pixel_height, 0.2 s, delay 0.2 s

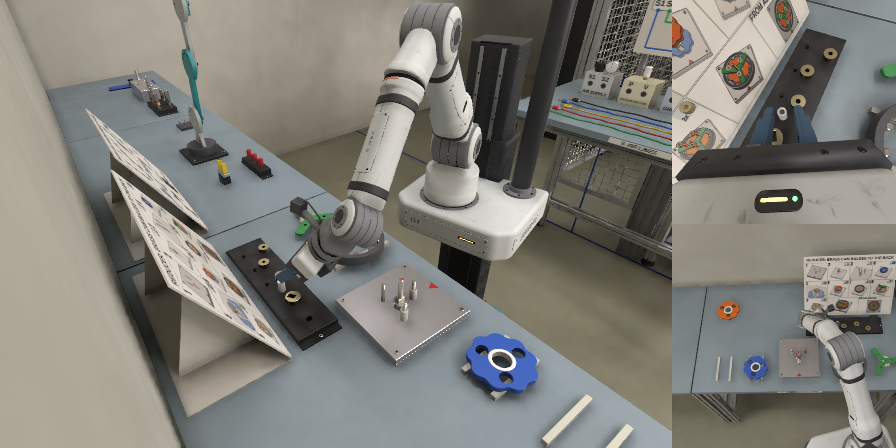R -124 549 637, -64 71 30, 43 0 90, 26. Camera 619, -3 56 82, 100 4 0

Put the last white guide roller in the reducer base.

R281274060500500500500
